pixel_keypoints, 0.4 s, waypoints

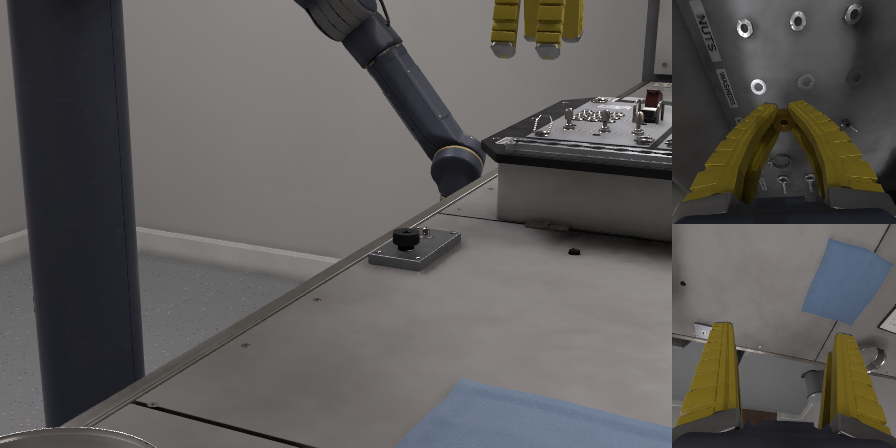R 152 -131 727, 0 96 27, -33 25 -91, 110. L 219 120 1780, 2 96 28, 89 12 -45, 11. Camera 1103, 0 -96 -27

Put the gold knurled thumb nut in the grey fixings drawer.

L619512501624607503613604500
